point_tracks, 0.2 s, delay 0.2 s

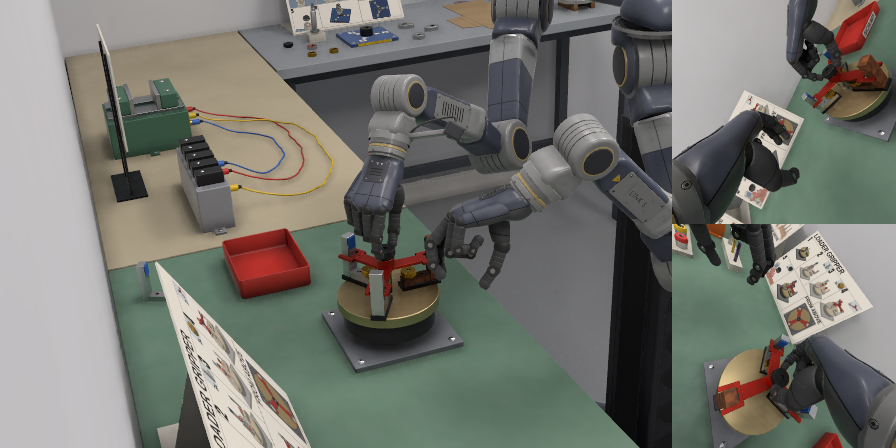R 77 35 1430, 8 89 44, -45 42 -78, 14, tips 17 26 124, 15 68 125, 6 43 69, -10 40 62, -21 40 56. L 175 68 1261, -20 95 22, 96 24 -15, 46, tips 15 -16 124, 24 -77 125, 6 -77 125, -10 -40 66, -22 -39 60. Base. Camera 1673, -8 -89 -44
0: (379.8, 174.8, 1.378)
1: (388.9, 240.7, 1.444)
2: (379.7, 250.5, 1.417)
3: (0.017, 0.026, 0.124)
4: (0.015, 0.068, 0.125)
5: (0.006, 0.043, 0.069)
6: (-0.010, 0.040, 0.062)
7: (-0.021, 0.040, 0.056)
10: (483.2, 188.7, 1.235)
11: (486.1, 278.6, 1.256)
12: (439.2, 267.0, 1.266)
13: (0.015, -0.016, 0.124)
14: (0.024, -0.077, 0.125)
15: (0.006, -0.077, 0.125)
16: (-0.010, -0.040, 0.066)
17: (-0.022, -0.039, 0.060)
base: (0.000, 0.000, 0.000)

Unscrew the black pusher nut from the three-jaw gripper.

0: (379.8, 174.8, 1.378)
1: (387.0, 242.7, 1.438)
2: (381.7, 248.4, 1.422)
3: (0.012, 0.041, 0.121)
4: (0.019, 0.053, 0.121)
5: (0.006, 0.043, 0.070)
6: (-0.009, 0.040, 0.063)
7: (-0.021, 0.040, 0.057)
10: (483.2, 188.7, 1.235)
11: (486.3, 278.6, 1.256)
12: (439.2, 266.9, 1.266)
15: (0.006, -0.076, 0.125)
16: (-0.010, -0.041, 0.066)
17: (-0.021, -0.039, 0.059)
